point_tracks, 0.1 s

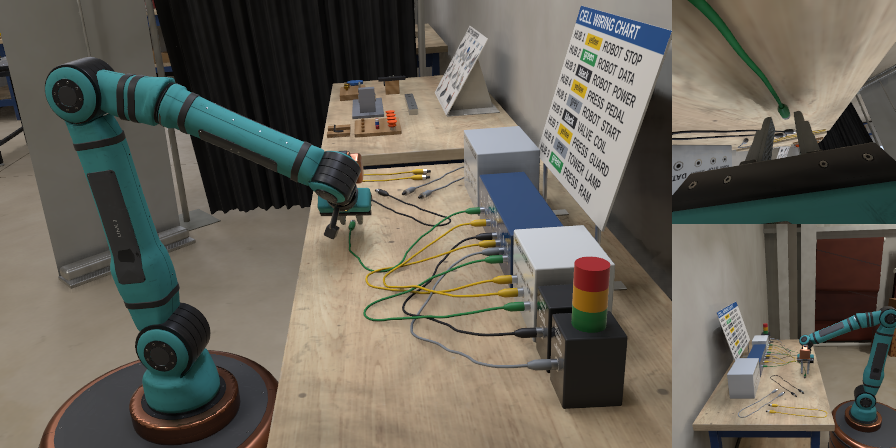R 35 -12 1590, 17 37 92, -98 2 17, 28. Base. Camera 608, -8 -93 -37
0: (342.3, 196.7, 1.480)
1: (361.1, 217.6, 1.586)
2: (340.0, 218.0, 1.594)
base: (0.000, 0.000, 0.000)

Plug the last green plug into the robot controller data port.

0: (342.3, 201.9, 1.489)
1: (361.0, 222.3, 1.595)
2: (340.1, 222.6, 1.603)
